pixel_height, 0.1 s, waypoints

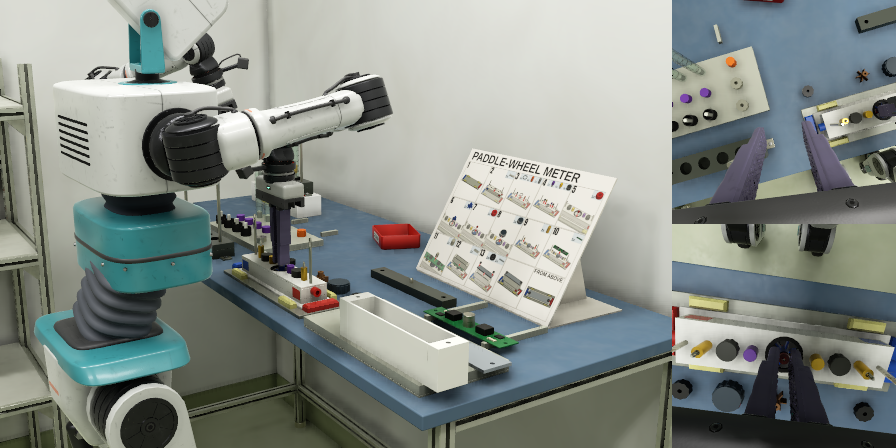R -118 479 1638, 0 100 0, -52 0 86, 12. L -221 300 1832, 30 94 13, 40 0 -92, 44. Base. Camera 550, 0 24 97, 100 1 0

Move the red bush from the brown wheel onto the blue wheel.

R280259067500500500497 L238157249500500501500 B500500500
